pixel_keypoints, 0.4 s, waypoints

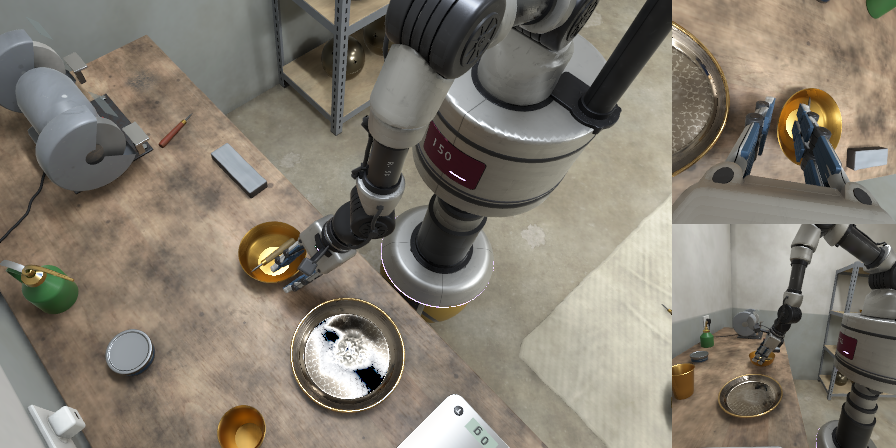R -87 94 973, -56 45 69, -54 -84 11, 35. Camera 974, 3 -49 -87

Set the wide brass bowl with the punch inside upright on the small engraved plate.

R485538533461594530445556531
